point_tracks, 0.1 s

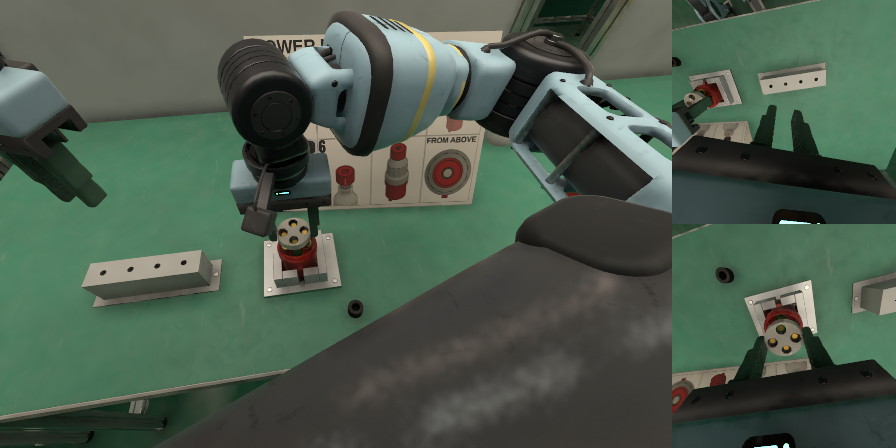R -63 8 419, 0 59 81, -99 11 -8, 49. L -276 -36 302, 0 58 81, -97 -19 14, 22. Camera 454, 0 -59 -81
0: (279.4, 168.2, 0.322)
1: (315.4, 226.0, 0.422)
2: (268.6, 231.0, 0.417)
10: (-46.6, 76.7, 0.205)
11: (59.8, 186.3, 0.305)
12: (93.4, 193.1, 0.299)

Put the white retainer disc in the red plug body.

0: (279.8, 170.0, 0.324)
1: (313.9, 227.3, 0.424)
2: (270.5, 231.9, 0.419)
